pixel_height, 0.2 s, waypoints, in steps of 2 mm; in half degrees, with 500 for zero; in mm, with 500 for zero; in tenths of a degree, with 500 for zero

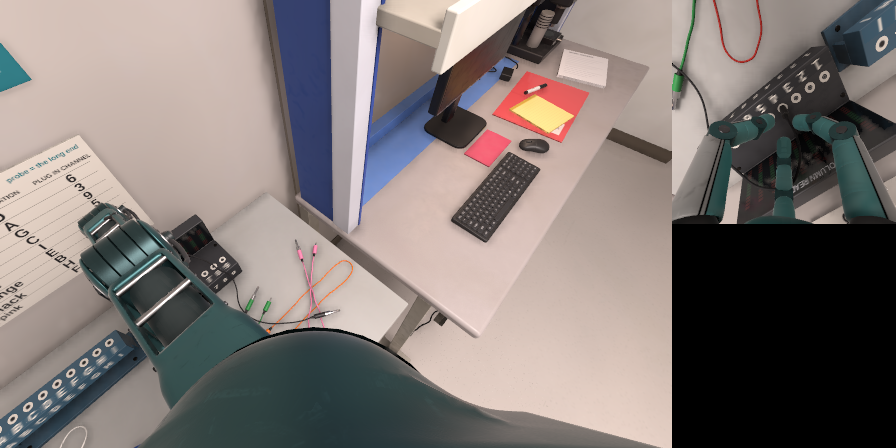R -415 730 310, -20 98 0, -93 -19 32, 25, tips 0 -22 153, 18 10 152, -18 10 153. Base. Camera 1728, 0 83 56, 100 0 0

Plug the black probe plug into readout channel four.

R166283508497500496499t500501500i500500500m500500499 B500500500
